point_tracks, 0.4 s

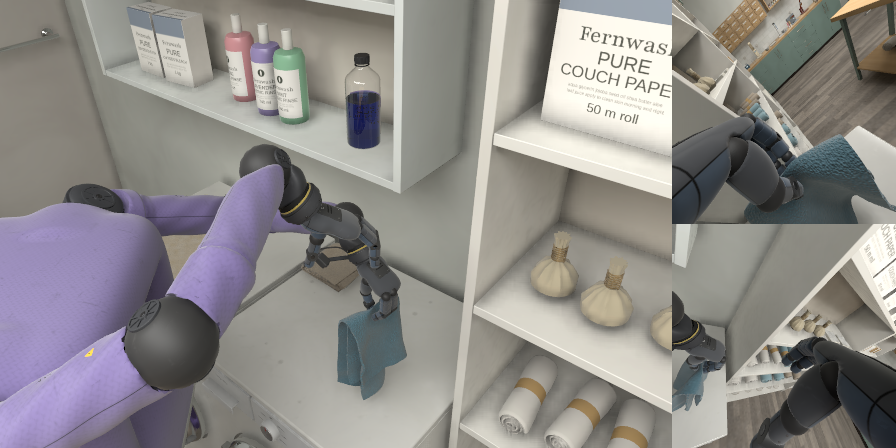R 9 54 891, 5 82 57, 100 -7 1, 83, tips 17 -11 104, 26 92 107, 7 92 107. L 88 180 1137, 6 83 55, -71 -35 61, 6, tips 16 -16 105, 26 -37 105, 7 -37 105. Camera 1062, -5 -82 -57
0: (336.9, 192.7, 0.823)
1: (308.2, 259.8, 0.890)
2: (373.1, 255.3, 0.891)
3: (0.017, -0.011, 0.104)
4: (0.026, 0.092, 0.107)
5: (0.007, 0.092, 0.107)
10: (377.8, 265.4, 1.071)
11: (373.9, 309.7, 1.145)
12: (383.5, 315.4, 1.129)
13: (0.016, -0.016, 0.105)
14: (0.026, -0.037, 0.105)
15: (0.007, -0.037, 0.105)

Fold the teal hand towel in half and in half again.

0: (336.8, 192.6, 0.823)
1: (308.1, 259.7, 0.890)
2: (373.0, 255.3, 0.891)
10: (377.8, 265.3, 1.071)
11: (374.9, 310.2, 1.143)
12: (382.4, 314.7, 1.131)
13: (0.020, -0.052, 0.092)
14: (0.026, -0.020, 0.092)
15: (0.007, -0.028, 0.100)
